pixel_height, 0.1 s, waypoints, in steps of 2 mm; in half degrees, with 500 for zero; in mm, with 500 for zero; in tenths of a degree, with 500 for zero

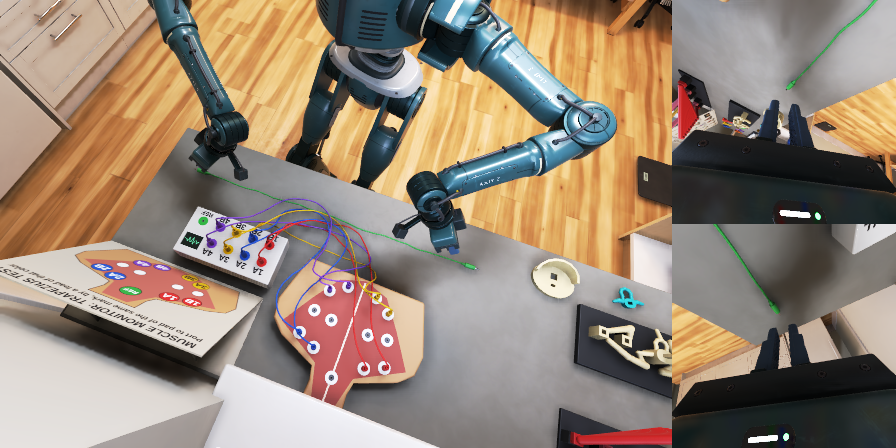R -289 754 491, -51 84 17, -50 -14 -85, 15. L 317 719 264, 54 82 -20, 6 21 98, 15. Base. Camera 1632, 6 92 40, 100 -6 0

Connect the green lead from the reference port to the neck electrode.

R206161428516489513500 L461249440509516480500
